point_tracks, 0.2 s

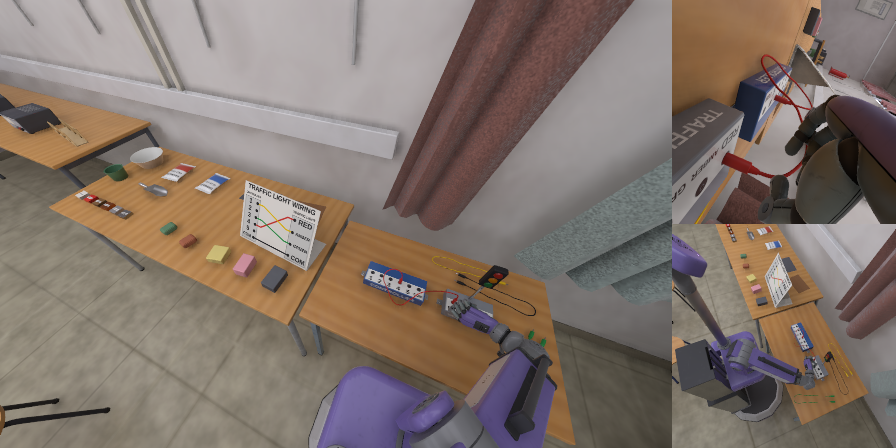R 467 294 839, 8 -45 89, -100 -8 5, 8, tips 17 28 104, 18 67 105, 6 36 86, -8 31 78, -18 33 70. Base. Head 23 49. Camera 927, 0 -66 -75
0: (474.8, 329.2, 0.732)
1: (463.5, 301.8, 0.838)
2: (455.8, 301.0, 0.840)
3: (0.017, 0.028, 0.104)
4: (0.018, 0.067, 0.105)
5: (0.006, 0.036, 0.086)
6: (-0.008, 0.031, 0.078)
7: (-0.018, 0.033, 0.070)
base: (0.000, 0.000, 0.000)
head: (0.401, 0.849)

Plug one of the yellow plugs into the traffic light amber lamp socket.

0: (478.4, 330.5, 0.725)
1: (466.0, 303.1, 0.832)
2: (458.2, 302.6, 0.834)
3: (0.018, 0.028, 0.104)
5: (0.006, 0.036, 0.087)
head: (0.399, 0.849)
